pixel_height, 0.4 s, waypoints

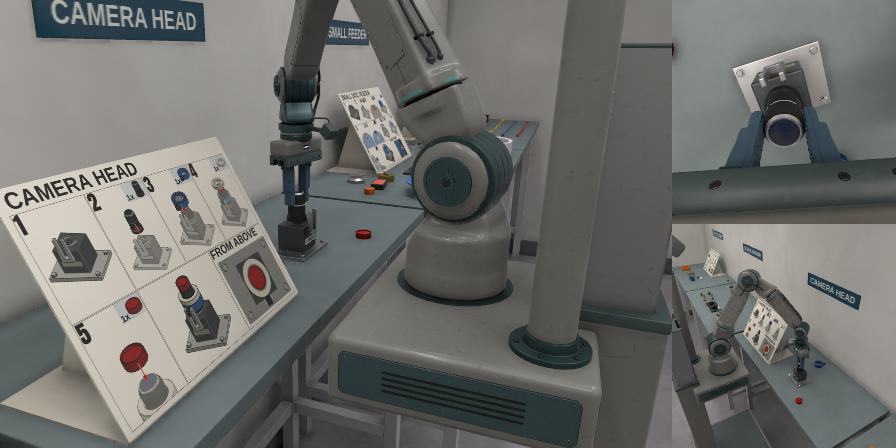R -78 293 1120, 0 100 0, -57 0 -82, 35. Base. Camera 409, 0 30 95, 100 -1 0

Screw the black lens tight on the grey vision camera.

R296196116500501500516 B500500500
